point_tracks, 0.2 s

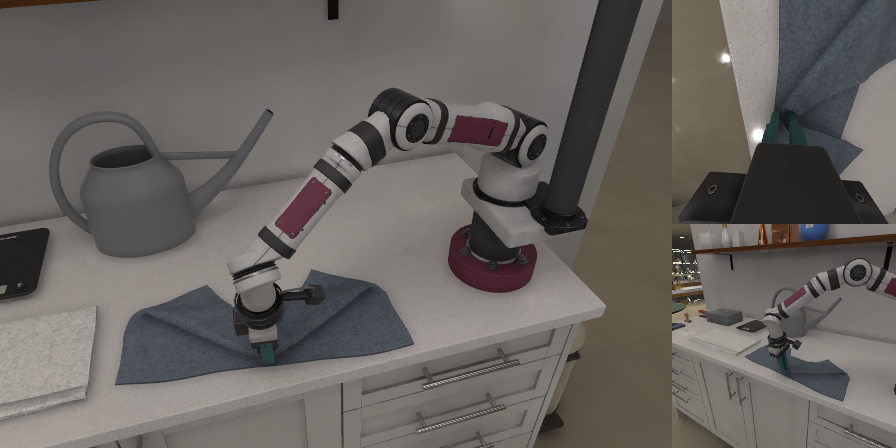R -114 213 875, -3 63 78, -16 -77 61, 13. Camera 1628, -1 -80 -60
0: (260.8, 315.6, 0.781)
1: (267.4, 359.9, 0.865)
2: (265.8, 341.9, 0.885)

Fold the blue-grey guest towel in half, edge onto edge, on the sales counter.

0: (260.9, 315.8, 0.782)
1: (267.9, 364.3, 0.861)
2: (265.5, 337.7, 0.890)
